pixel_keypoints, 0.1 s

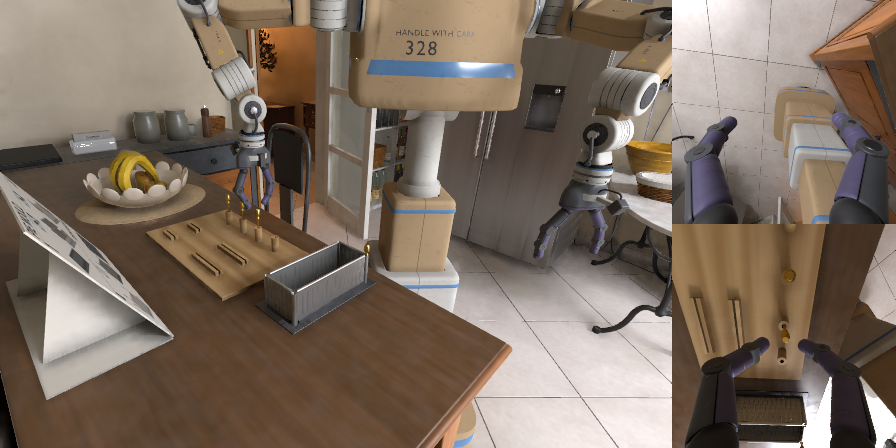R -208 -58 967, -3 91 42, 69 -28 66, 33, tips 0 -25 146, 0 24 146. L 471 53 757, -3 91 41, -98 5 -18, 113, tips 0 65 146, 0 -65 147. Base. Camera 481, 3 -91 -42

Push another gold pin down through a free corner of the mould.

R418401504413471506427465501t500505500i500495500 L746454500701540501755534499i500500500 B500500500
